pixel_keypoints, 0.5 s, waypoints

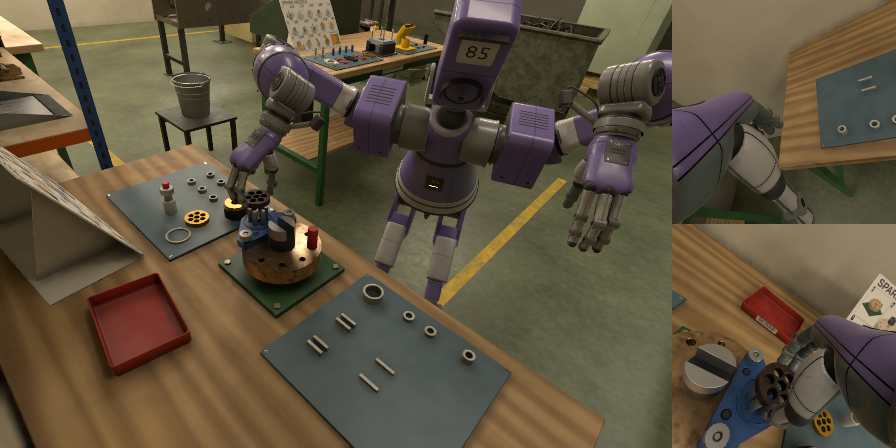R -167 -61 812, -8 80 60, -73 36 -58, 52, tips 15 13 125, 24 79 126, 6 80 126, -10 41 57. L 390 -6 638, -8 80 60, 34 -54 77, 96, tips 15 12 123, 21 -106 124, 4 -106 125, -13 -107 122. Base. Camera 604, 8 -80 -60

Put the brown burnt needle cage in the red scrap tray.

R378366407398446412371460419t501517498i499491499m500490498r500502499 L770395500 B500500500
